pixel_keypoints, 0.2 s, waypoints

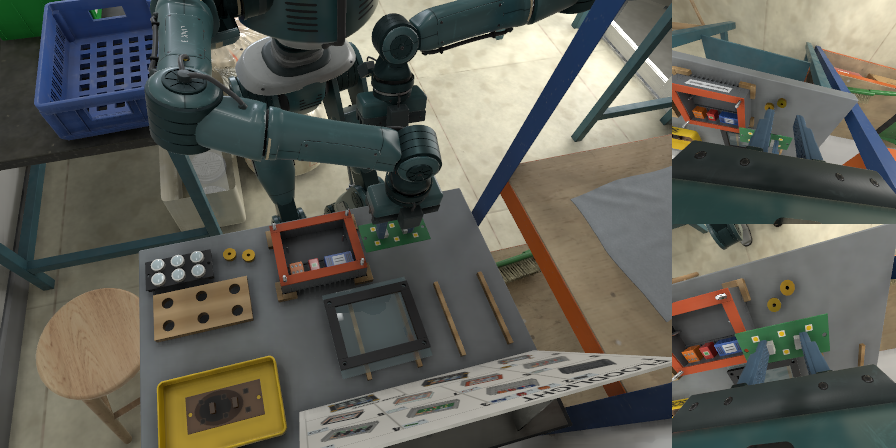R 106 8 743, -1 50 87, 97 -20 13, 43. L 97 -129 773, 3 73 68, 97 -18 15, 28. Base. Camera 738, 3 -50 -86

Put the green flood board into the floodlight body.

R532448500511509500541500500 L554305500563393500538399500 B500500500
